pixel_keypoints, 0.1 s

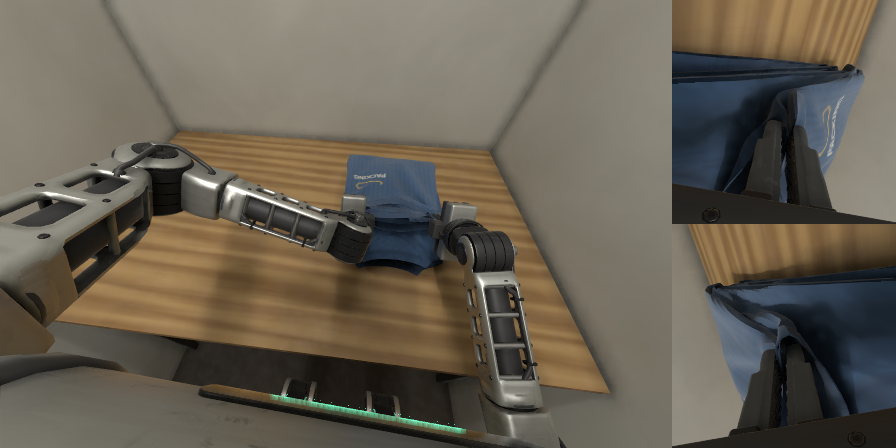R 243 -11 546, 9 -26 96, -7 96 27, 6. L 43 -30 562, 10 -26 96, 7 -96 -27, 7. Base. Head 8 52. Camera 529, 0 -61 -79

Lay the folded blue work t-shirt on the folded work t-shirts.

R621515500600487502599499498 L514500500517476502516487498 B500500500 E500500
